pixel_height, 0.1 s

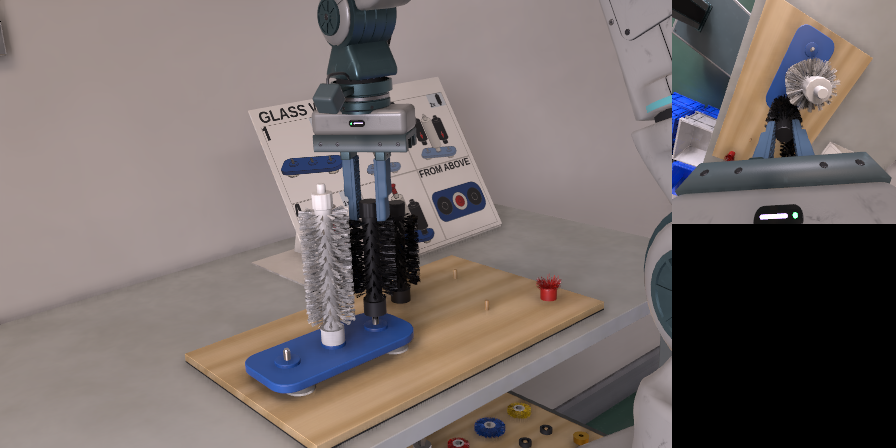R 21 250 862, 0 100 0, -94 0 34, 23. Camera 434, -2 29 96, 100 7 0

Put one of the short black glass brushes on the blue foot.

R368210182500500500477
